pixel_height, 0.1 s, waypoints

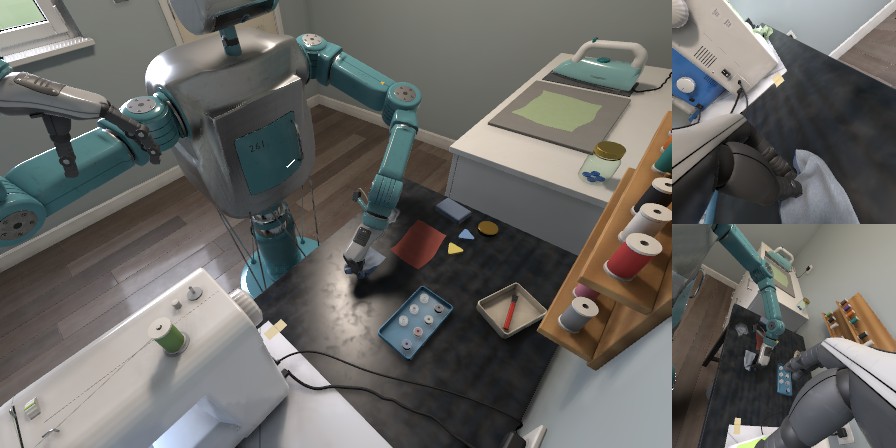R -356 241 397, 0 100 0, 96 0 27, 96, tips 15 -12 123, 21 106 124, 4 106 125. L 0 677 497, 0 100 0, 60 0 80, 0, tips 15 -39 126, 16 -53 126, 7 -45 63. Camera 693, -6 71 70, 100 9 0

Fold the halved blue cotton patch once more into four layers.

R112161452500500500500t500500500i500500500m500500500 L358265024497501504501t501488496i502512496m500500500
